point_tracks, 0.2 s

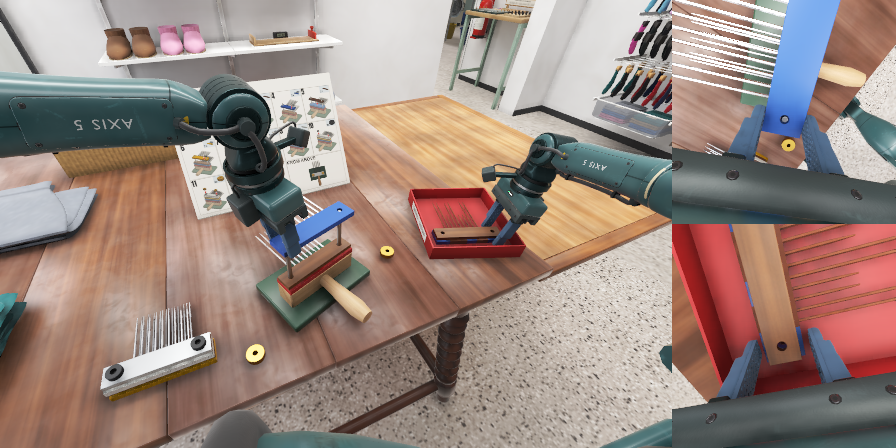R 363 19 698, -21 74 64, -5 -66 75, 51. L -81 25 464, 12 68 73, 69 47 -55, 40. Base. Camera 489, 0 -76 -65
0: (523.6, 188.8, 0.622)
1: (499.2, 241.9, 0.672)
2: (485.7, 221.2, 0.725)
10: (258.9, 178.1, 0.377)
11: (294.4, 249.5, 0.448)
12: (271.3, 229.9, 0.480)
base: (0.000, 0.000, 0.000)

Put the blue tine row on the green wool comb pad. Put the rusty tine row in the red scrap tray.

0: (523.5, 188.7, 0.621)
1: (499.1, 241.9, 0.670)
2: (485.6, 221.1, 0.724)
10: (259.8, 180.4, 0.378)
11: (293.2, 249.2, 0.452)
12: (274.0, 232.8, 0.480)
